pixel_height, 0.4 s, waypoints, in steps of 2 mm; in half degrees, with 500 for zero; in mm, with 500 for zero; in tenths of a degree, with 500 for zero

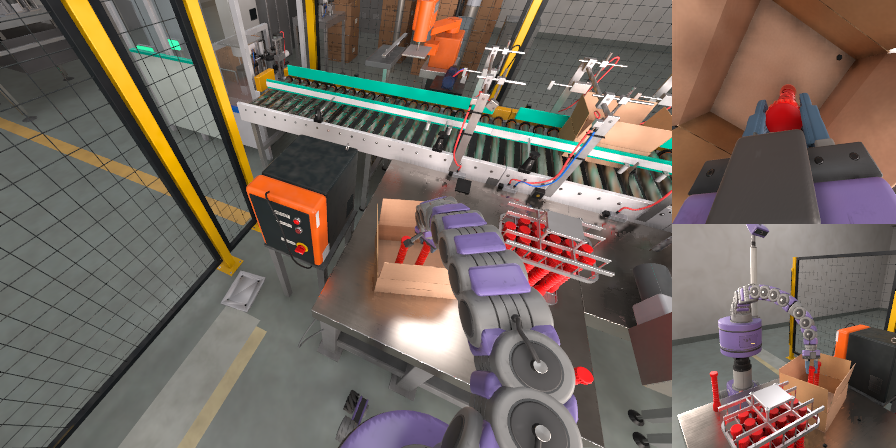R 357 812 578, 27 94 20, 59 0 -81, 39. Base. Camera 1652, 0 77 64, 100 0 0

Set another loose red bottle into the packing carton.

R428244420500500500520 B500500500
